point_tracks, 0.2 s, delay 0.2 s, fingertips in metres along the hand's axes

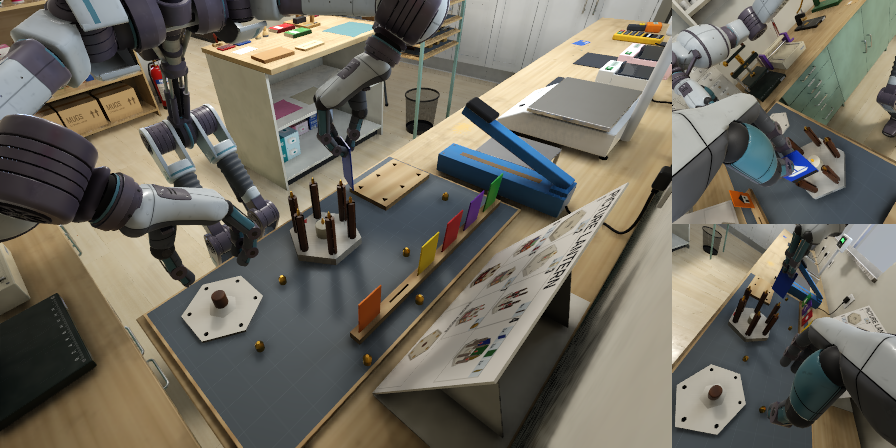R -187 58 552, 7 75 66, 82 -42 39, 62, tips 21 17 153, 30 99 155, 5 99 155. L 15 -159 720, 7 76 65, 94 -28 22, 0, tips 22 -47 153, 31 -64 155, 5 -65 154. Base. Camera 610, -7 -75 -66
0: (185.1, 198.2, 0.473)
1: (185.5, 273.6, 0.536)
2: (236.8, 248.9, 0.568)
3 thumb: (0.021, 0.017, 0.153)
4 index: (0.030, 0.099, 0.155)
5 middle: (0.005, 0.099, 0.155)
10: (338.8, 81.6, 0.642)
11: (347.2, 141.6, 0.722)
12: (337.8, 143.9, 0.717)
13 thumb: (0.022, -0.047, 0.153)
14 index: (0.031, -0.064, 0.155)
15 middle: (0.005, -0.065, 0.154)
base: (0.000, 0.000, 0.000)

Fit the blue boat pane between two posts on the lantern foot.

0: (185.6, 199.2, 0.474)
1: (185.7, 274.2, 0.537)
2: (237.0, 249.6, 0.569)
4 index: (0.030, 0.098, 0.155)
10: (337.3, 85.6, 0.651)
11: (345.7, 144.2, 0.732)
12: (336.3, 146.2, 0.728)
13 thumb: (0.025, -0.067, 0.145)
14 index: (0.029, -0.049, 0.149)
15 middle: (0.006, -0.060, 0.151)
